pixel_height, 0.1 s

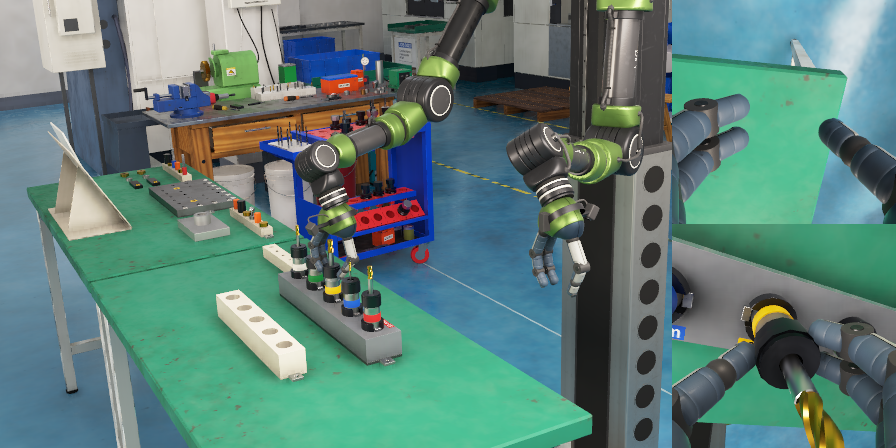R -49 652 1811, -16 98 15, -74 -21 63, 32, tips 0 -25 145, 12 24 146, -12 24 147. L 356 576 1459, 0 100 0, 44 0 -90, 44, tips 0 31 145, 12 -30 147, -12 -30 147. Base. Camera 781, -2 29 96, 100 6 0

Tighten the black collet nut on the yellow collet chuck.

R331267130499579500486t500513496i500491498m500490498 L559281205t500500500i500500500m500500500 B500500500
